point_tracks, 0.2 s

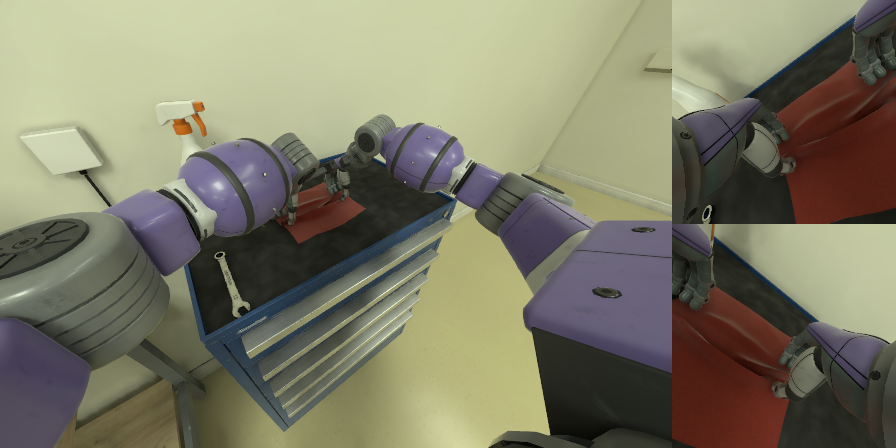R 5 -88 657, -1 76 65, -62 -52 59, 31, tips 15 26 123, 21 70 125, 4 72 124, -12 70 122. L -127 -19 576, -1 76 65, 62 52 -59, 31, tips 15 -26 124, 21 -71 125, 4 -73 125, -13 -70 122. Camera 372, 0 -76 -65
0: (337.5, 153.9, 0.579)
1: (342.3, 196.9, 0.642)
2: (331.5, 189.4, 0.672)
3: (0.015, 0.026, 0.123)
4: (0.021, 0.070, 0.125)
5: (0.004, 0.072, 0.124)
6: (-0.012, 0.070, 0.122)
10: (278.1, 173.6, 0.497)
11: (290.6, 220.8, 0.560)
12: (280.9, 210.9, 0.591)
13: (0.015, -0.026, 0.124)
14: (0.021, -0.071, 0.125)
15: (0.004, -0.073, 0.125)
16: (-0.013, -0.070, 0.122)

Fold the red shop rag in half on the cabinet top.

0: (337.4, 155.0, 0.582)
1: (342.3, 197.8, 0.645)
2: (331.5, 190.2, 0.675)
3: (0.015, 0.026, 0.124)
4: (0.021, 0.069, 0.125)
5: (0.004, 0.071, 0.125)
6: (-0.012, 0.068, 0.121)
10: (278.2, 174.9, 0.500)
11: (288.3, 219.5, 0.570)
12: (282.9, 213.9, 0.587)
13: (0.017, -0.042, 0.120)
14: (0.021, -0.064, 0.123)
15: (0.004, -0.068, 0.124)
16: (-0.013, -0.068, 0.122)
